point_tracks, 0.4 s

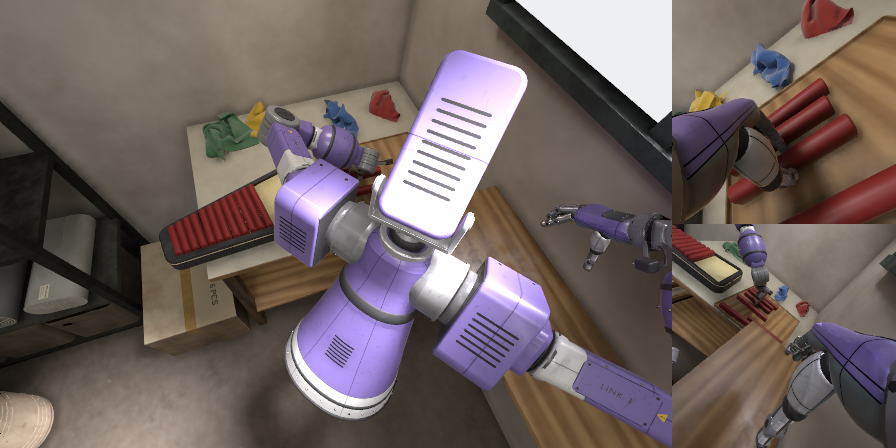R 498 41 713, -1 51 86, -43 -78 46, 96, tips 15 -12 123, 21 106 124, 4 106 125, -13 107 122. L 78 -187 1243, 0 51 86, 30 82 -49, 12, tips 15 -28 124, 15 -67 125, 7 -43 74, -10 -40 66. Base. Camera 1006, 0 -51 -86
0: (606.0, 212.1, 0.609)
1: (587.4, 264.6, 0.686)
2: (546.9, 221.2, 0.739)
3: (0.015, -0.012, 0.123)
4: (0.021, 0.106, 0.124)
5: (0.004, 0.106, 0.125)
6: (-0.013, 0.107, 0.122)
10: (357.7, 151.1, 1.140)
11: (357.3, 176.5, 1.236)
12: (354.5, 170.1, 1.251)
13: (0.015, -0.028, 0.124)
14: (0.015, -0.067, 0.125)
15: (0.007, -0.043, 0.074)
16: (-0.010, -0.040, 0.066)
base: (0.000, 0.000, 0.000)

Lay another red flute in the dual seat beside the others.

10: (357.7, 151.1, 1.140)
11: (356.7, 175.3, 1.238)
12: (355.0, 171.3, 1.248)
13: (0.016, -0.037, 0.122)
14: (0.016, -0.057, 0.123)
15: (0.007, -0.043, 0.071)
16: (-0.010, -0.040, 0.064)
